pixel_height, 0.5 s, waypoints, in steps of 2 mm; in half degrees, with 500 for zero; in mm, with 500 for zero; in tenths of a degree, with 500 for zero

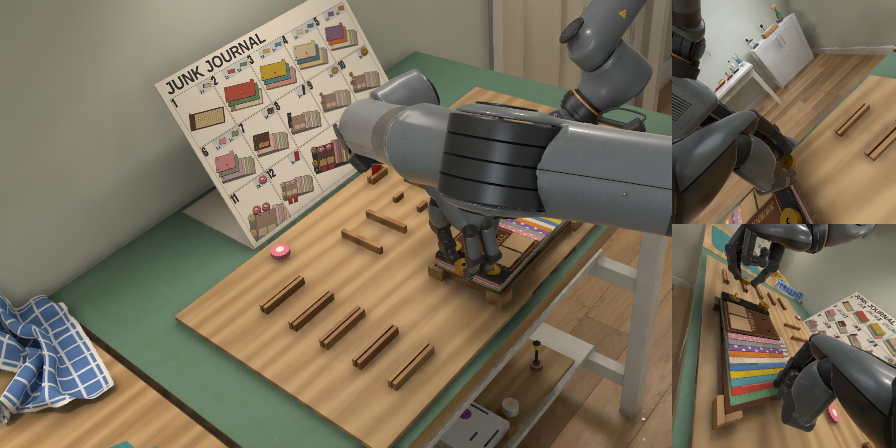R 197 735 975, -16 99 -1, -98 -16 -11, 0, tips 23 41 81, 24 48 124, 6 43 75, -13 40 67. L 72 689 784, 0 100 0, -61 0 79, 21, tips 16 -28 124, 25 -65 125, 6 -65 125, -14 -43 57. Base. Camera 1581, -9 61 79, 99 14 0

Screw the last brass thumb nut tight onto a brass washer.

R528193423500500500500t501503499i500498499m500500500r500500501 L466257447500459500485t502484496i499508498m500509497r500501501 B500500500
